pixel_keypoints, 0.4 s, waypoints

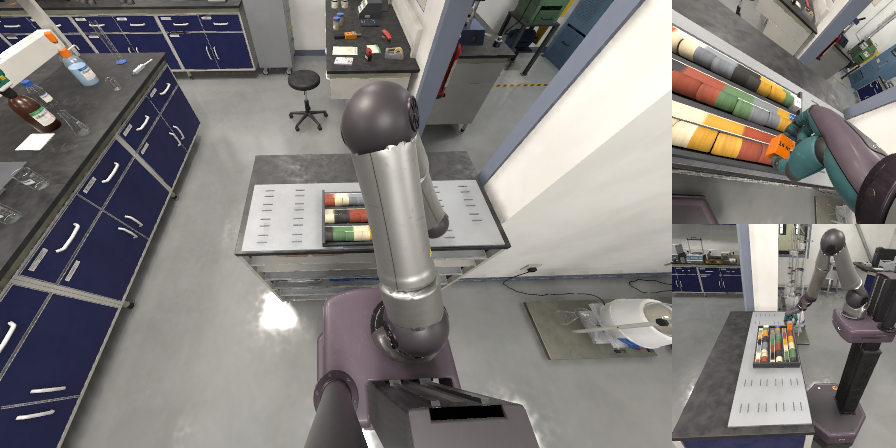R 253 7 801, 0 51 86, 22 -84 50, 17, tips 15 25 124, 15 69 125, 6 45 62, -10 43 56, -22 42 51. Base. Camera 797, 0 -51 -86

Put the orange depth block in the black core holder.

R599476518588508521586500511t503529490i505471490m500499501r500499500l501499501 B500500500
